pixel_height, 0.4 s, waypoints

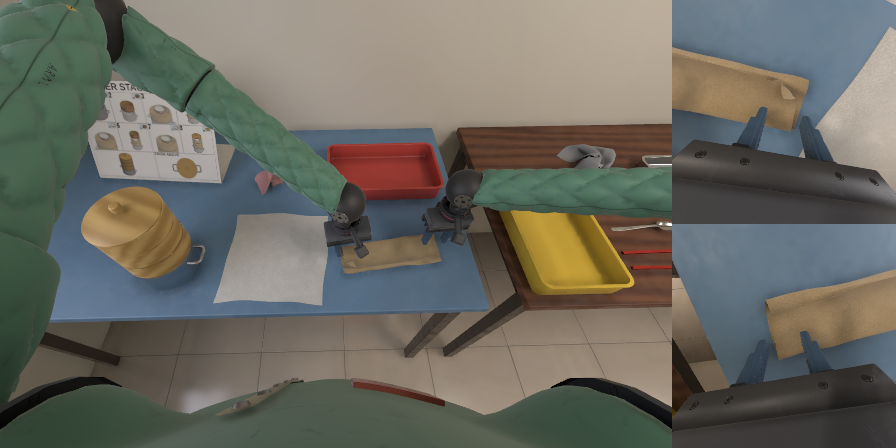R 273 710 436, -7 100 -1, -99 -7 -14, 45. L 33 708 400, 6 100 1, -99 6 -14, 46. Base. Head 0 55. Camera 748, 0 82 57, 100 0 0

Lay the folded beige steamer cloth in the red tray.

R430243010500500500500 L347253013500500500500 B500500500
